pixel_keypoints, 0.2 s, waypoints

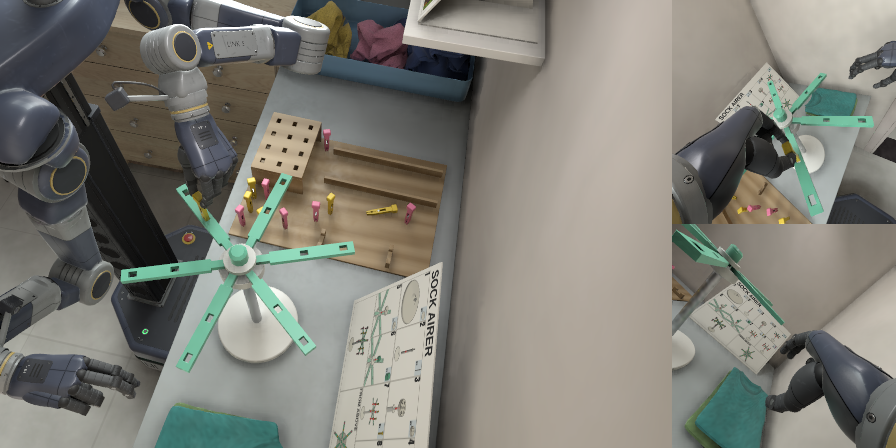R -357 266 812, 54 57 62, 84 -28 -46, 70, tips 15 4 125, 24 89 126, 6 89 125, -10 40 66, -21 39 60. L -231 -47 866, -22 64 74, -65 -66 38, 7, tips 17 -31 124, 16 -62 125, 6 -45 65, -10 -42 57, -21 -41 53. Base. Camera 1893, 3 -51 -86

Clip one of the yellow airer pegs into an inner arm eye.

R210702500258752502296741499t500500500i500500500m500500500r500500500l500500500 L366378502360452500367464503t501493498i501506498m500500500r500500500l500500500 B500500500
